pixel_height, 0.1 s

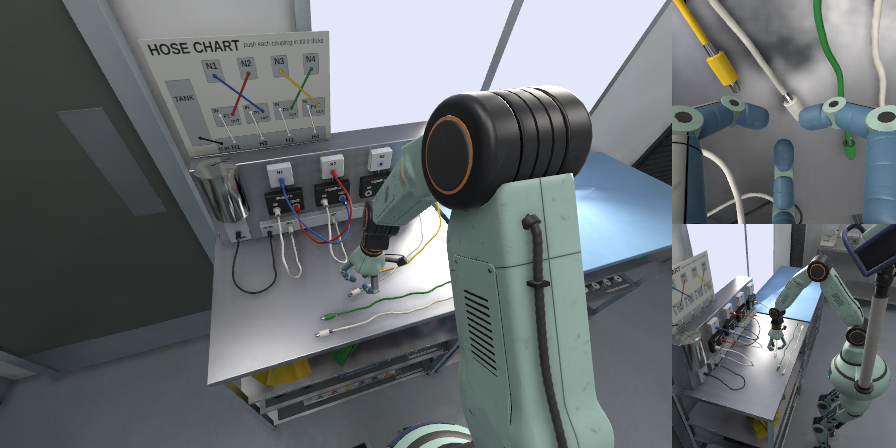R 73 649 411, -11 99 -2, -55 -8 -83, 28, tips 0 -22 133, 19 11 133, -19 11 133. Base. Head -15 45. Camera 696, 0 71 71, 100 0 0

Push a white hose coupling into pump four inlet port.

R362284024512500506499t500499500i500500500m500500500 B500500500 E499500
